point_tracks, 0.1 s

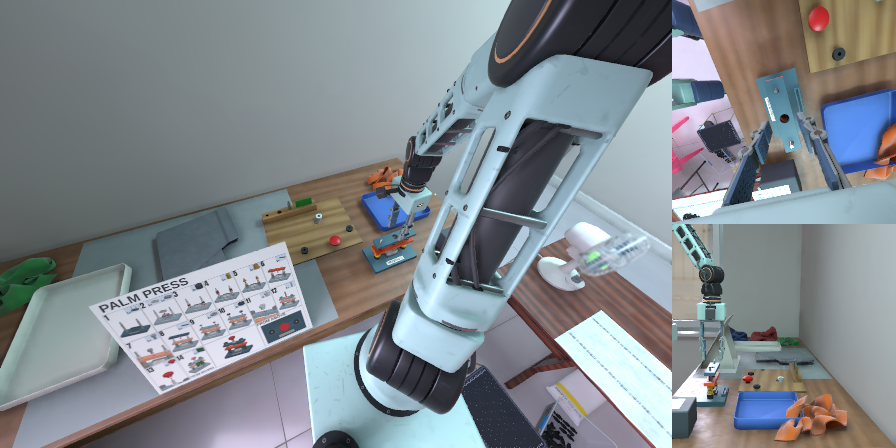R 199 13 723, 0 63 78, -39 -71 58, 46. Base. Camera 736, 0 -63 -78
0: (405.6, 200.9, 0.629)
1: (402.4, 234.7, 0.704)
2: (391.2, 220.0, 0.742)
base: (0.000, 0.000, 0.000)

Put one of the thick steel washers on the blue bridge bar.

0: (399.7, 191.6, 0.605)
1: (397.1, 227.8, 0.679)
2: (385.7, 212.9, 0.717)
